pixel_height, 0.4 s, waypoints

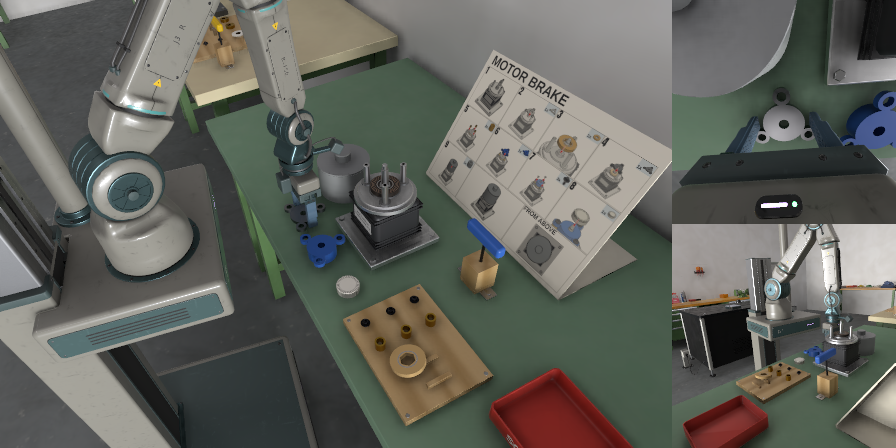R -127 722 790, 0 100 0, 44 0 -90, 72. Base. Camera 737, -6 70 72, 100 8 0

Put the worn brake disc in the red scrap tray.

R303200043500500500500 B500500500
